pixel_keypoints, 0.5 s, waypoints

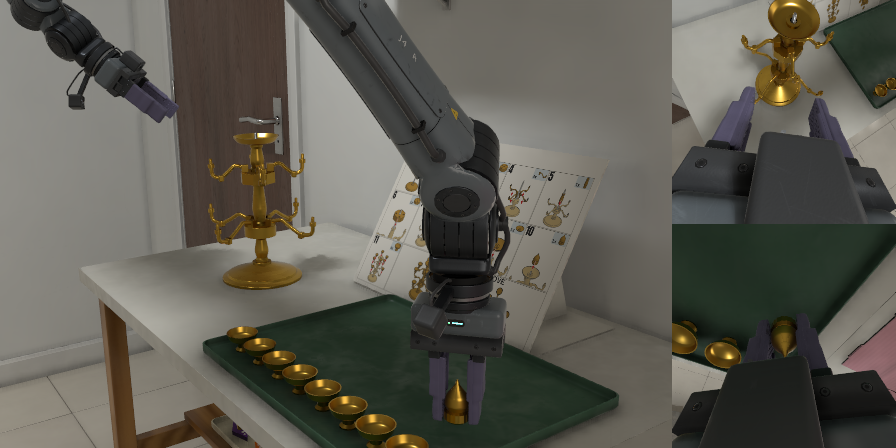R 132 200 835, 2 97 25, 96 5 -28, 27. L -310 -205 1380, 78 62 10, -7 25 -97, 60. Base. Camera 450, -2 -97 -25

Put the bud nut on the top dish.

R558437546549589541566592550 L276267500 B500500500
